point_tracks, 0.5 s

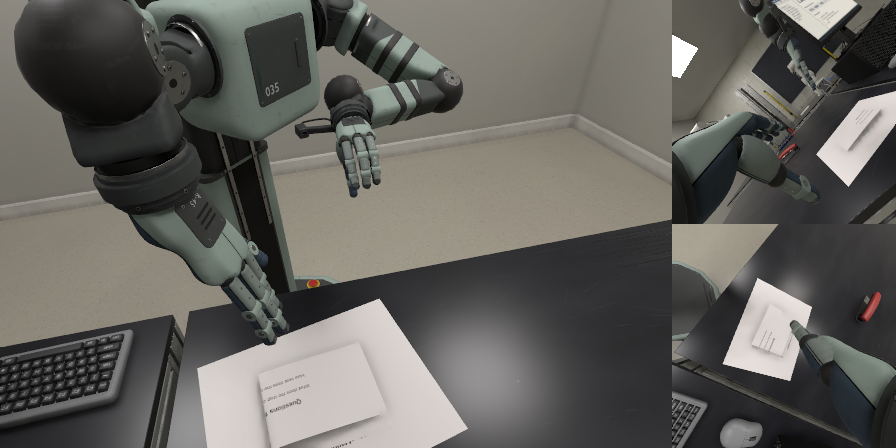R -135 58 348, -49 65 58, 86 45 22, 24, tips 47 87 62, 22 118 84, 4 130 84, -14 122 82. L 30 -55 572, 14 99 -5, -4 5 100, 81, tips 12 10 103, 18 -87 105, 3 -89 105, -11 -90 102. Camera 1258, -9 -79 -60
0: (230.3, 195.9, 0.279)
1: (162.8, 277.0, 0.343)
2: (209.3, 297.3, 0.353)
3: (0.047, 0.087, 0.062)
4: (0.022, 0.118, 0.084)
5: (0.004, 0.130, 0.084)
6: (-0.014, 0.122, 0.082)
10: (343.7, 107.3, 0.577)
11: (352.2, 190.6, 0.622)
12: (358.2, 180.4, 0.522)
13: (0.012, 0.010, 0.103)
14: (0.018, -0.087, 0.105)
15: (0.003, -0.089, 0.105)
16: (-0.011, -0.090, 0.102)

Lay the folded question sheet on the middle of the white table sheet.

done
